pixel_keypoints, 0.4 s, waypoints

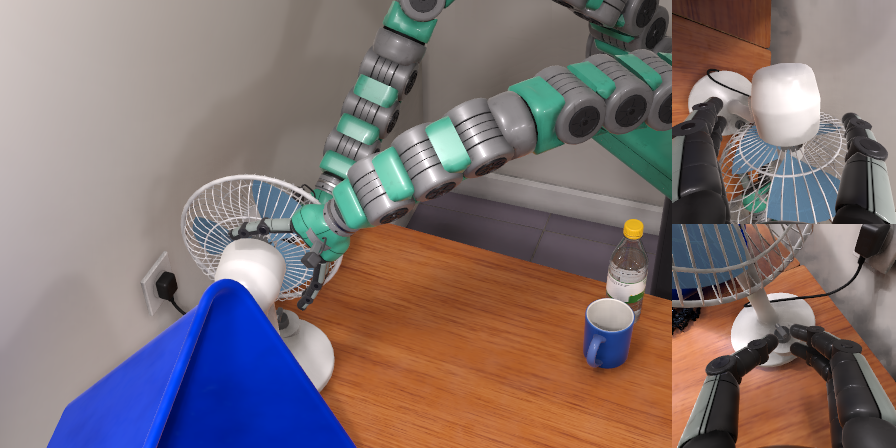R -79 79 1971, -45 89 -12, -73 -29 63, 12, tips 0 -15 146, 12 14 146, -12 14 146. L -96 64 1708, -66 47 58, -70 -68 -24, 126, tips 0 75 145, 12 -74 147, -12 -74 147. Camera 1481, -8 -74 -67

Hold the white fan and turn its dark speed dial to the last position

R477498498453593497438582499t500500500i500500501m500500501 L469523517386528516451623515t500497500i500503500m500503500
